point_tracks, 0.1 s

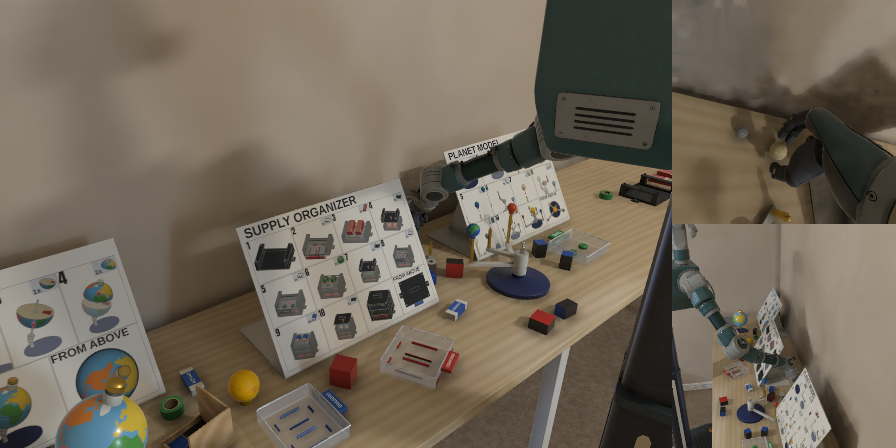R 208 35 1468, 2 90 43, -21 -42 88, 40, tips 15 20 124, 24 74 125, 6 74 125, -10 40 66, -21 39 59. Base. Camera 709, -2 -90 -44
0: (411.8, 195.6, 1.416)
1: (413.5, 240.3, 1.442)
2: (406.3, 230.8, 1.495)
3: (0.015, 0.020, 0.124)
4: (0.024, 0.074, 0.125)
5: (0.006, 0.074, 0.125)
6: (-0.010, 0.040, 0.066)
7: (-0.021, 0.039, 0.059)
base: (0.000, 0.000, 0.000)

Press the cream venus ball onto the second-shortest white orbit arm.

0: (411.9, 197.0, 1.418)
1: (412.3, 239.9, 1.453)
2: (407.5, 233.6, 1.488)
3: (0.015, 0.030, 0.124)
4: (0.024, 0.063, 0.125)
5: (0.006, 0.063, 0.125)
7: (-0.021, 0.039, 0.060)
